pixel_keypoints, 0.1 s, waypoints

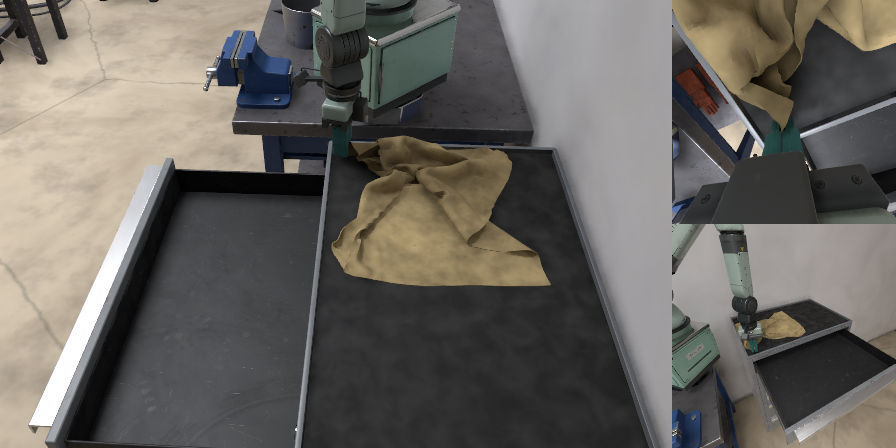R 12 -150 1207, 1 73 68, -31 65 -69, 5. Camera 850, 0 -73 -68

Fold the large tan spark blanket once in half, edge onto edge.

R505314506507387504503396507
